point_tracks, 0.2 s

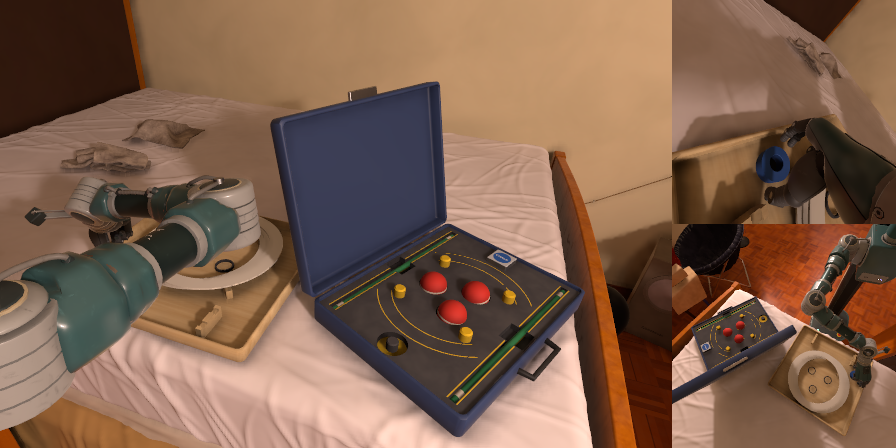R -510 72 992, -4 85 53, -35 -51 79, 71, tips 15 4 124, 24 90 125, 6 89 125, -10 40 66, -21 39 59. Base. Camera 648, 4 -85 -53
0: (96.5, 209.1, 0.928)
1: (108.7, 266.6, 0.957)
2: (110.7, 243.9, 1.028)
3: (0.015, 0.004, 0.124)
4: (0.024, 0.090, 0.125)
5: (0.006, 0.089, 0.125)
6: (-0.010, 0.040, 0.066)
7: (-0.021, 0.039, 0.059)
base: (0.000, 0.000, 0.000)

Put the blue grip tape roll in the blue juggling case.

0: (98.1, 214.5, 0.936)
1: (110.2, 271.5, 0.964)
2: (112.2, 248.5, 1.035)
